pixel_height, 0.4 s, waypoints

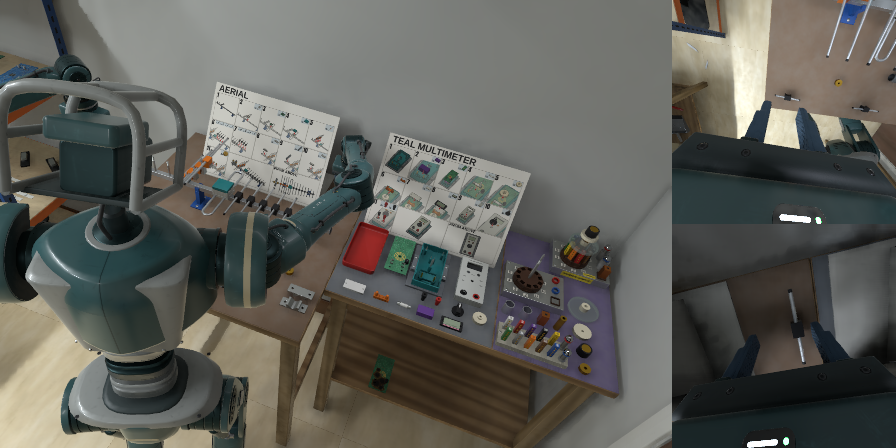R 157 999 1165, 8 97 25, 95 0 -32, 72. L -521 775 968, 0 100 0, 91 0 -40, 36. Base. Camera 1056, 8 71 70, 99 -11 0

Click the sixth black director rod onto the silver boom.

R348193026500500499500 L096148281 B500500500
